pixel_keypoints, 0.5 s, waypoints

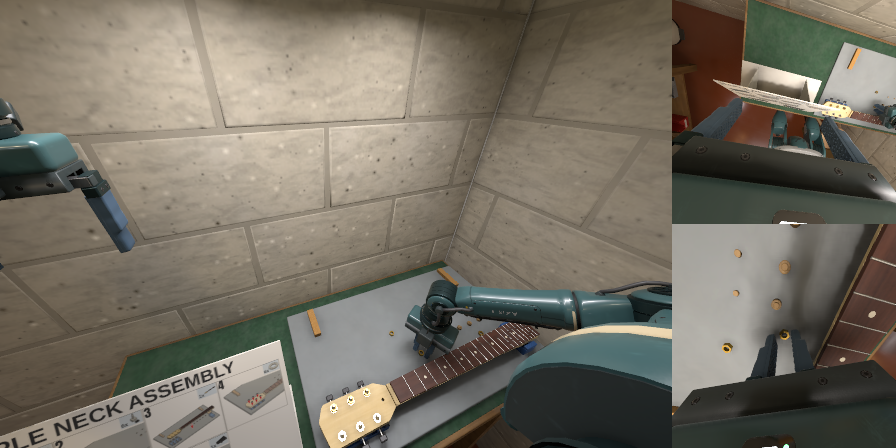R 234 340 608, -2 85 53, 75 36 -55, 21. L -315 32 254, 0 85 53, 93 -20 32, 110. Base. Head -22 32. Camera 650, 0 -85 -53

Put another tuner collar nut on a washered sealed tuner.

R594650516577682515591697515 L137376500 B500500500
